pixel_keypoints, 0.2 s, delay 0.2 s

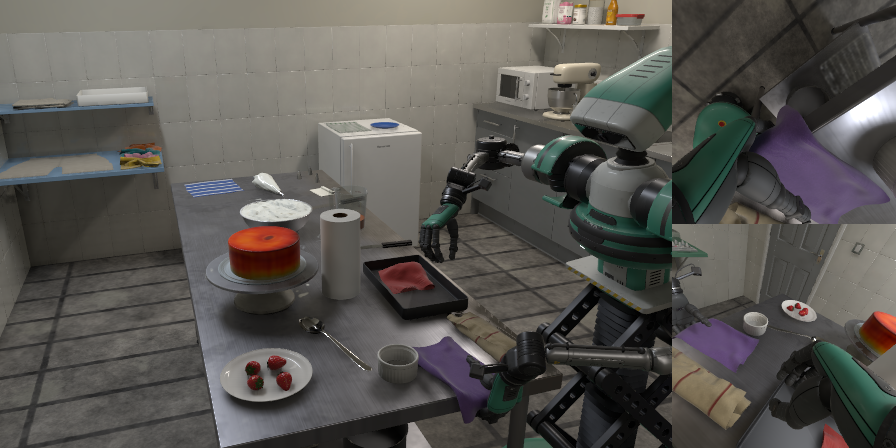R 281 82 1508, 13 99 1, -84 11 -53, 26, tips 15 26 124, 21 67 125, 4 67 125, -12 68 122, -28 70 109. L 297 349 1261, -31 3 95, -13 -99 -1, 96, tips 15 10 124, 21 -104 124, 3 -104 125, -13 -105 122, -28 -103 103. Base. Camera 1594, -1 -94 -34

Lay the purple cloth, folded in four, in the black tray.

R602477500613544499602548501t500500501i500500500m501500500r500500500l500501500 L673766487t500500500m500500500r500500500l500500500
